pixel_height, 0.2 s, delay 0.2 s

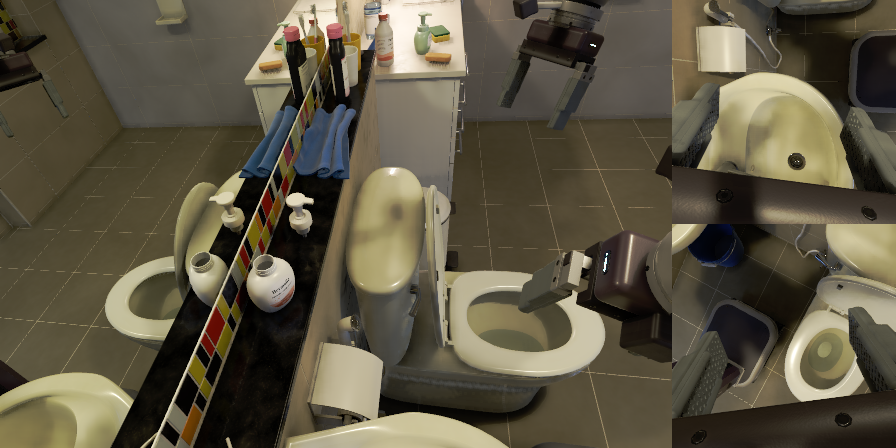R 260 382 616, -36 90 -27, -47 8 88, 94. L 187 367 229, -16 91 39, 90 30 -32, 94. Camera 616, -9 69 72, 99 13 0

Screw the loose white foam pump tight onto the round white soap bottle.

R498118222499504506495 L528309230510484502500
